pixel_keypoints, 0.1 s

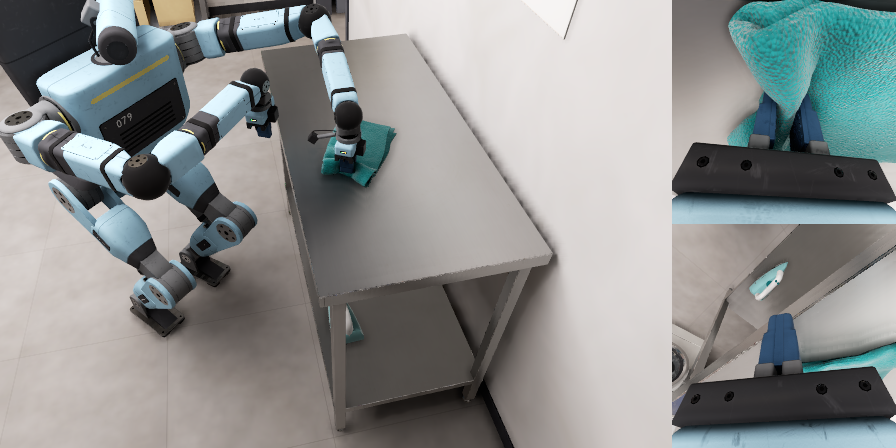R -208 -267 1470, 4 61 79, 27 -77 58, 0. L 35 -170 1470, 1 68 73, 30 -70 65, 17. Camera 1887, -1 -68 -73

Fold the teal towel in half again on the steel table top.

R422313500 L512357497513402495510412499
